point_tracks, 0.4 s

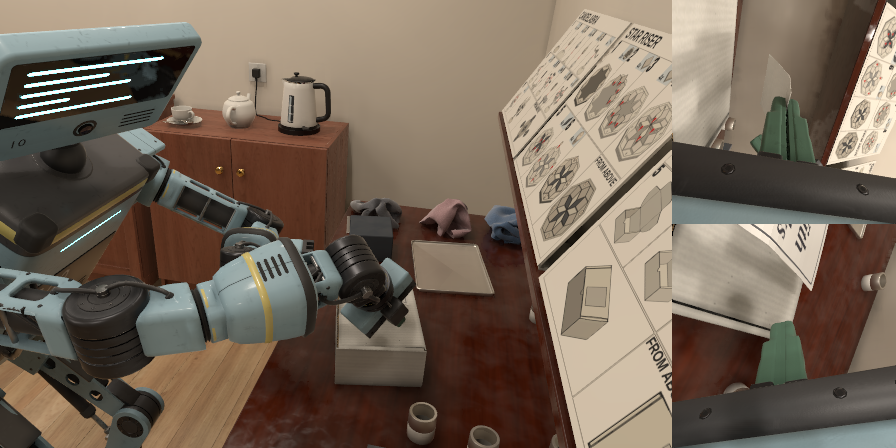R 101 157 893, 38 46 80, 66 -74 11, 0. L 29 94 981, 100 7 2, 7 -90 -43, 0. Base. Camera 669, 4 -90 -43
0: (372.7, 291.2, 0.797)
1: (391.7, 321.5, 0.892)
2: (399.5, 312.4, 0.894)
10: (285.7, 269.9, 0.979)
11: (351.4, 269.3, 0.977)
12: (350.5, 278.7, 0.986)
base: (0.000, 0.000, 0.000)

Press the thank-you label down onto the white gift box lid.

0: (374.7, 290.2, 0.810)
1: (393.4, 320.1, 0.905)
2: (401.0, 311.2, 0.907)
10: (289.4, 279.6, 0.988)
11: (354.5, 279.7, 0.987)
12: (353.4, 289.0, 0.995)
